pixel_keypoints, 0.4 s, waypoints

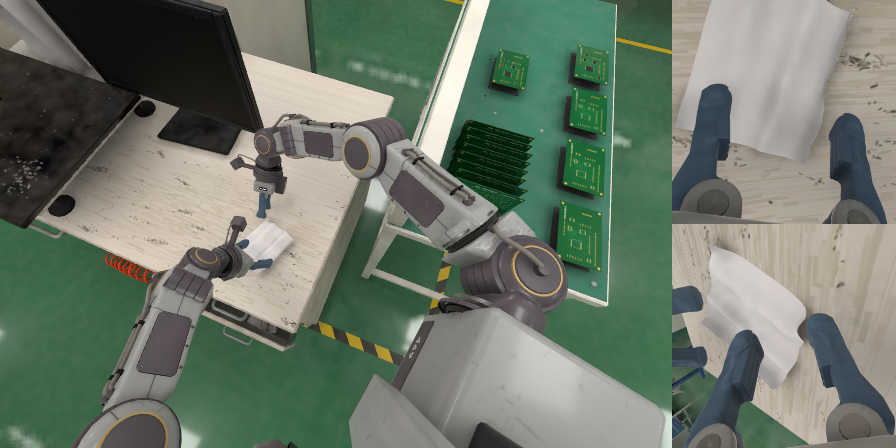R -187 -41 691, -25 80 55, 4 -56 83, 30. L -197 73 648, 30 -4 95, 79 57 -22, 64. Base. Camera 682, 0 -36 -93

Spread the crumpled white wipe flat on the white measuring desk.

R431411458428491455427461486 L371557495420560496397530497 B500500500
